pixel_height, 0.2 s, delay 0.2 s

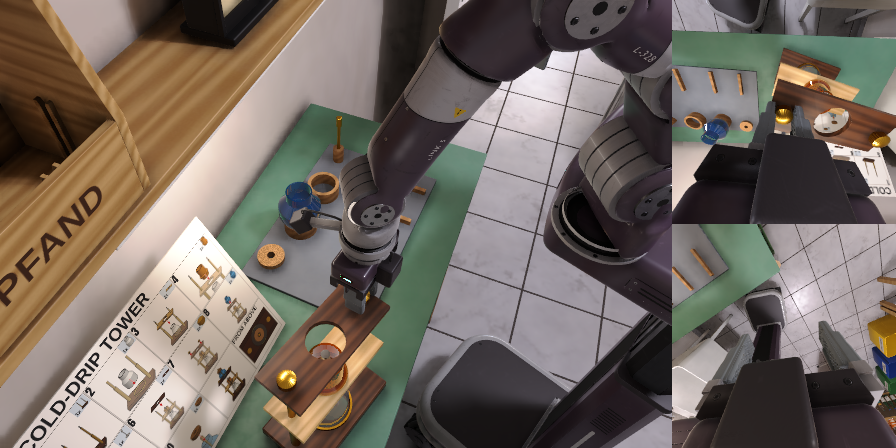R 448 625 938, 0 100 0, 67 0 74, 94. L 45 660 386, 0 100 0, -53 0 -85, 25. Base. Camera 959, 1 79 61, 100 -1 0

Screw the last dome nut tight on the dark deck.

L360294298500600500490 B500500500
